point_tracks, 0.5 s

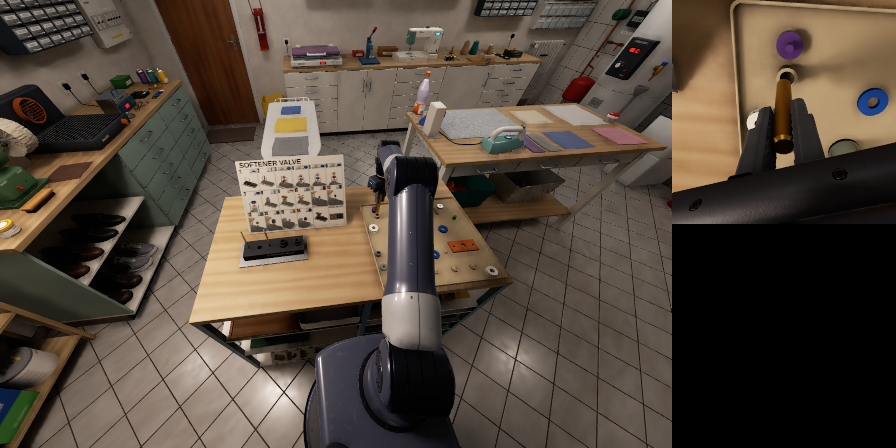R 183 -103 940, 0 67 74, 89 -34 31, 15. Base. Head -8 49. Camera 754, 0 -66 -75
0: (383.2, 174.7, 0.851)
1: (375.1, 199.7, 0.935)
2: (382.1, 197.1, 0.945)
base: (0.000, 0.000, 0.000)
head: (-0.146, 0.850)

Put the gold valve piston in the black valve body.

0: (364.3, 158.9, 0.760)
1: (358.4, 188.0, 0.844)
2: (364.3, 185.4, 0.855)
head: (-0.148, 0.850)
